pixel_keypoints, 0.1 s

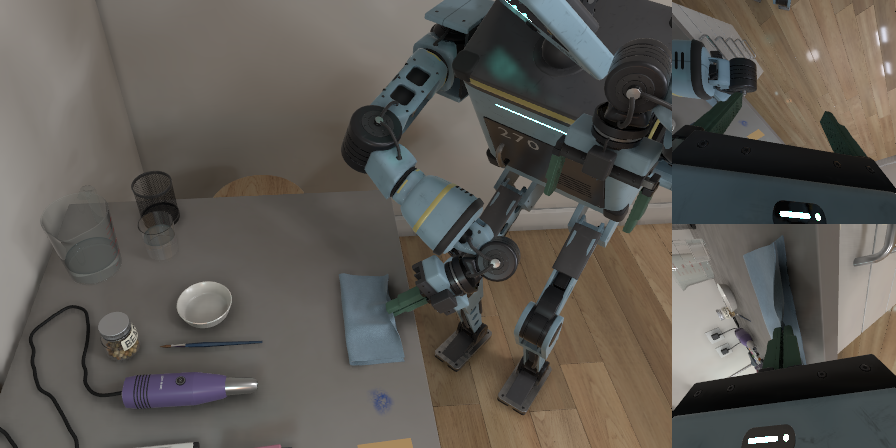R 106 152 1125, -81 45 37, 58 56 59, 2. L 365 -29 891, 0 72 69, 75 46 -47, 110. Camera 917, 0 -72 -69

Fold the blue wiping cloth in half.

R615582500552617497562629503 L777367500
